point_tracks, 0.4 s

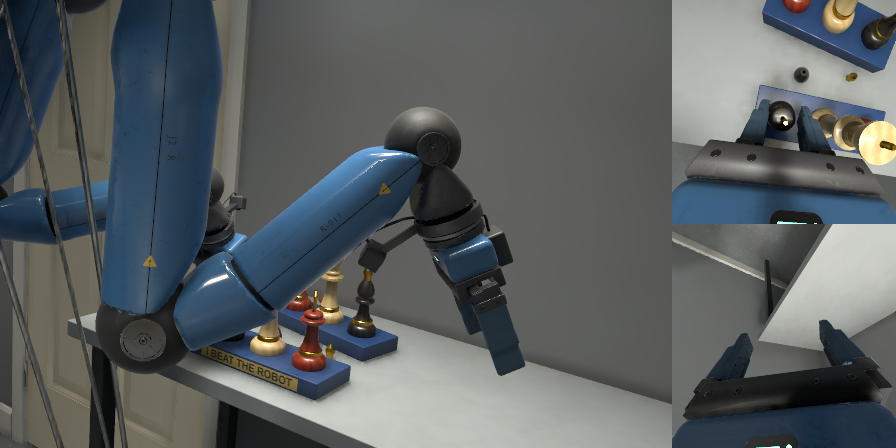R 166 123 728, 36 90 25, -10 -23 97, 94. L -176 120 1169, 15 80 58, 85 19 -48, 41. Base. Camera 467, 10 -98 -19
0: (454.8, 237.7, 0.698)
1: (508.6, 360.7, 0.673)
2: (474.7, 318.1, 0.783)
10: (215.2, 237.7, 1.100)
11: (246.8, 297.2, 1.155)
12: (219.0, 288.7, 1.184)
base: (0.000, 0.000, 0.000)

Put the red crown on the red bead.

10: (215.2, 236.0, 1.100)
11: (248.5, 296.1, 1.153)
12: (217.7, 286.8, 1.186)
